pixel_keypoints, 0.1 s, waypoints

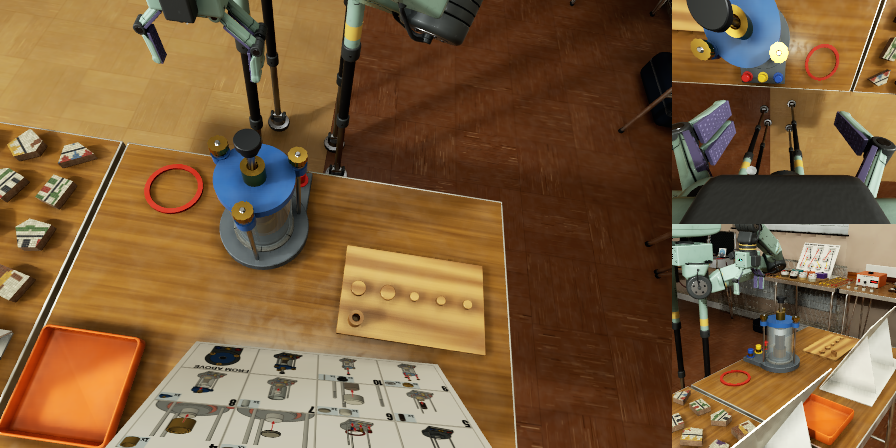R -174 -219 522, -8 42 90, -99 -11 -4, 120. Base. Camera 1457, 8 -42 -90

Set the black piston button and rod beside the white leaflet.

R350136500424270500323251500 B576485499
